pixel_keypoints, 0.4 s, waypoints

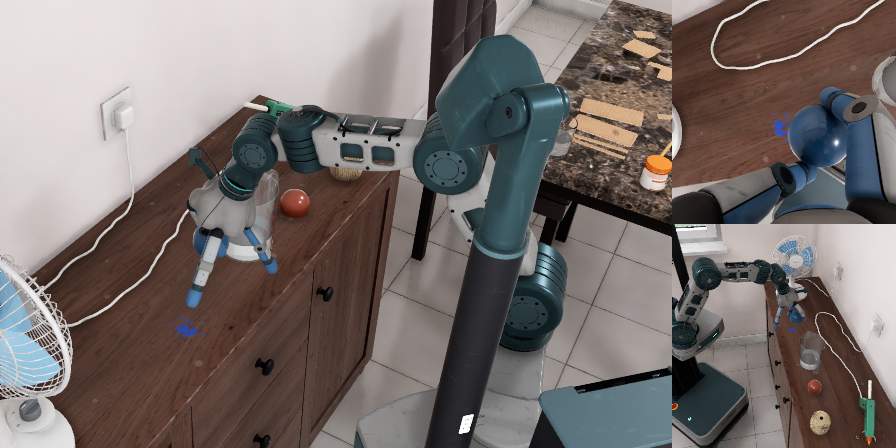R -231 43 1457, -45 63 63, 89 33 30, 73, tips 0 34 137, 64 0 163, 0 126 136, -125 0 136. Camera 1930, 8 -77 -63

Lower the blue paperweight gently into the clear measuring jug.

R410398536358453535409482535t500495505i483500500m500500500r500500500
